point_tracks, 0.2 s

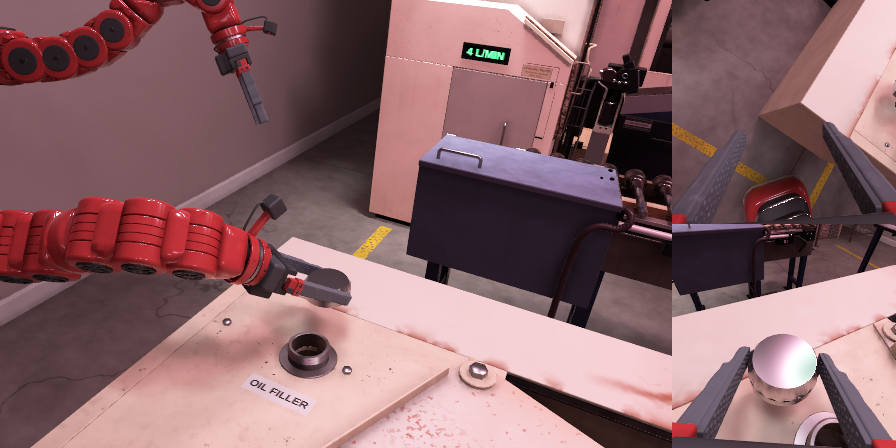R -12 91 820, 70 28 66, 53 43 -74, 71. L -150 -211 1073, 33 91 23, 22 16 -96, 80. Camera 535, 7 -88 -47
0: (265.0, 264.7, 0.741)
1: (312.1, 268.5, 0.854)
2: (343.0, 298.9, 0.787)
10: (236.3, 56.6, 1.045)
11: (261.5, 115.6, 1.025)
12: (257.1, 116.9, 1.122)

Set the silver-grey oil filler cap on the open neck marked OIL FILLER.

0: (248.1, 292.5, 0.692)
1: (302.2, 294.6, 0.801)
2: (330.4, 325.7, 0.741)
10: (236.2, 56.6, 1.046)
11: (261.5, 115.6, 1.026)
12: (257.1, 116.8, 1.122)
